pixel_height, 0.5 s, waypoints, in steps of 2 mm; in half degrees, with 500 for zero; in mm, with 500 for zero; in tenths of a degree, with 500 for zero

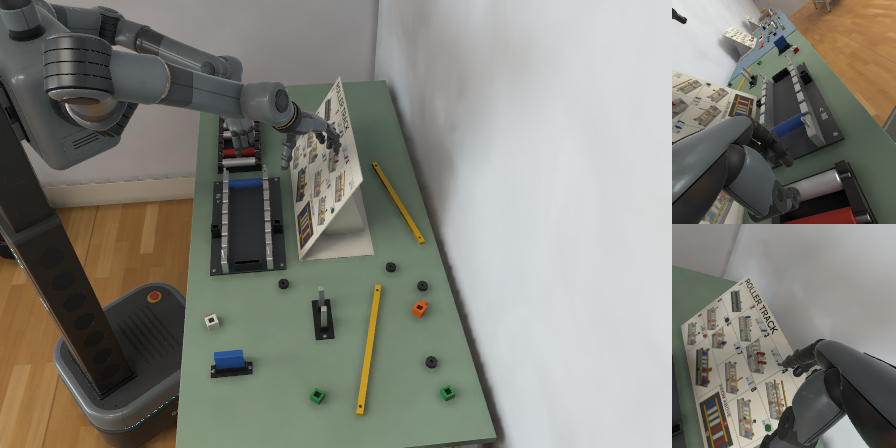R -59 841 1019, 0 100 0, 74 0 68, 96, tips 17 -13 122, 29 106 123, 6 107 125, -18 107 121. L -267 1078 1325, 1 100 0, -37 0 93, 13, tips 16 -25 123, 25 -67 125, 6 -44 74, -13 -40 65. Base. Camera 1932, 1 72 69, 100 -1 0

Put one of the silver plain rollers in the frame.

R305152545500500500500 L239150421500500500501t500500500i500501500m500500501r500500502 B500500499
